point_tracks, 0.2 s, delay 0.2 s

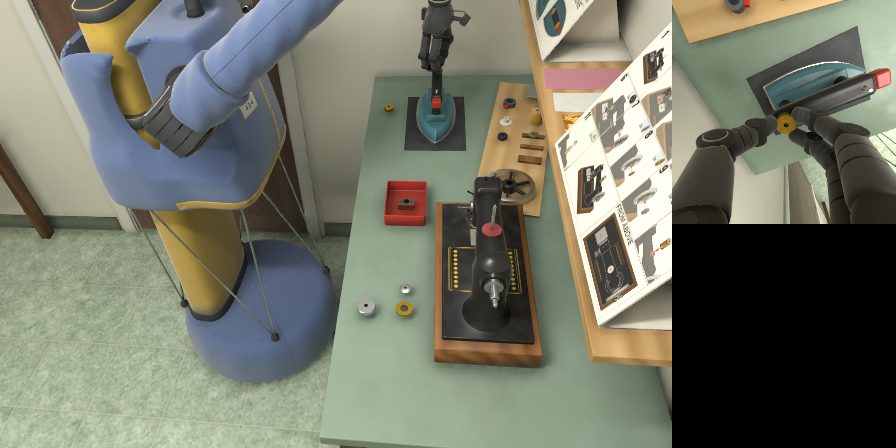R 287 -455 1658, 9 70 70, -56 62 -55, 15, tips 0 -19 176, 15 19 177, -15 17 177. Base. Camera 1801, -9 -71 -70
0: (437.8, 22.0, 1.573)
1: (439.4, 59.2, 1.667)
2: (433.5, 65.1, 1.648)
3: (0.000, -0.019, 0.176)
4: (0.015, 0.019, 0.177)
5: (-0.015, 0.017, 0.177)
base: (0.000, 0.000, 0.000)

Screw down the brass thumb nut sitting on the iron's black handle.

0: (438.5, 21.9, 1.572)
1: (440.7, 61.8, 1.656)
2: (433.6, 62.9, 1.655)
3: (0.000, -0.005, 0.170)
4: (0.015, 0.007, 0.174)
5: (-0.015, 0.010, 0.174)
